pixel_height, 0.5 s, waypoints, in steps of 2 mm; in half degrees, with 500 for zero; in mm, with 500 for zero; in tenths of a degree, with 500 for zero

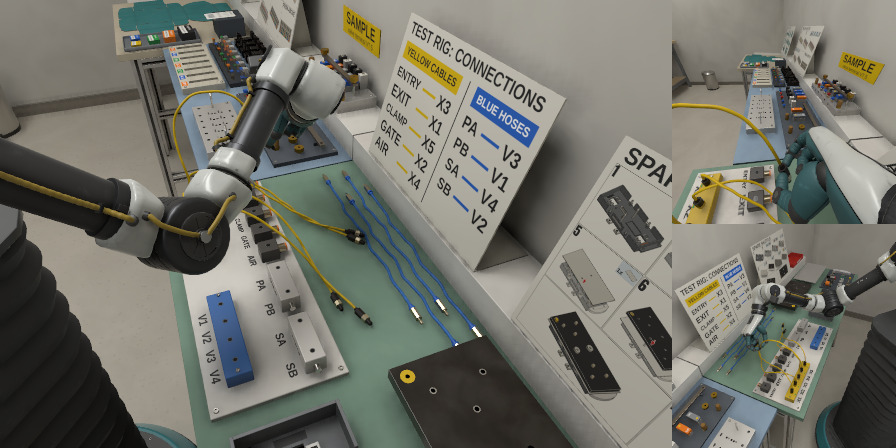R -138 465 816, -54 84 5, 7 -1 100, 2, tips 18 35 107, 18 58 109, 7 45 63, -10 43 56, -22 42 51. Base. Camera 1480, 0 64 77, 100 0 0

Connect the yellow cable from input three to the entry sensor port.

R238159472502497536498t503522485i505479484m500500500r500499499l500500500 B500500500
